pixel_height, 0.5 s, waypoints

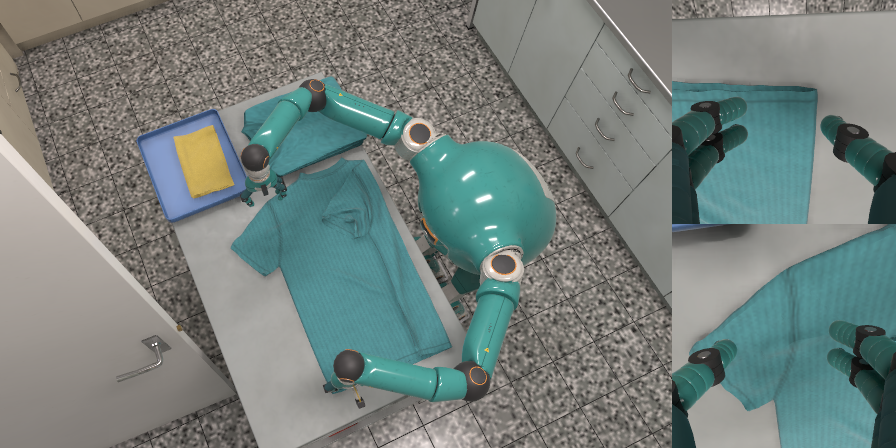R -222 1669 818, 1 100 -1, 93 0 35, 68, tips 0 -44 146, 12 41 147, -12 41 147. L 18 1677 283, 0 100 0, -94 0 -34, 54, tips 0 36 146, 12 -35 147, -12 -35 147. Base. Camera 1794, -1 92 40, 100 1 0

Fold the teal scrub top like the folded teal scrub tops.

R254194116501501501488t500507499i500494500m500494500 L341383118499500500501t500499500i500500500m500499500 B500500500
